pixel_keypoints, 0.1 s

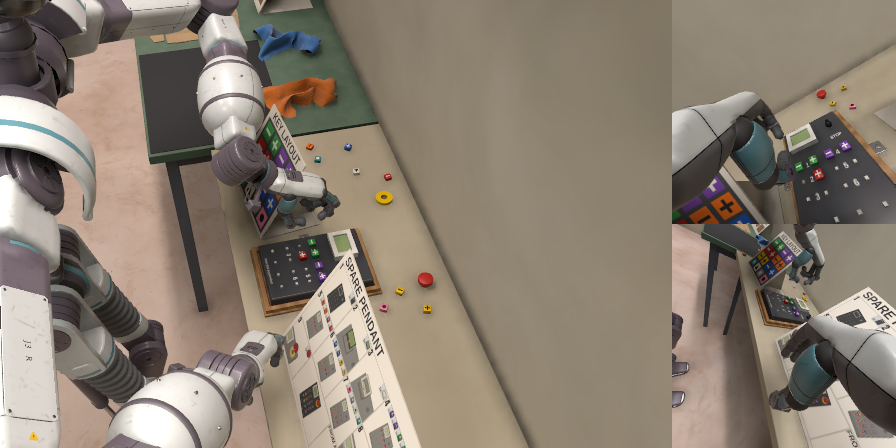R -153 298 1369, 1 63 78, 37 -73 58, 70, tips 21 13 153, 30 103 155, 6 104 155. L -54 -7 1604, 14 64 75, -94 32 -9, 13, tips 24 -35 133, 26 -81 135, 9 -54 93. Base. Camera 2094, 1 -67 -74

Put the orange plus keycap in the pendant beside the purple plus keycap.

R415682500411756500431698500t500500500i500500500m500500500 L466391491468452490479448490t500499500i499500500m500500500
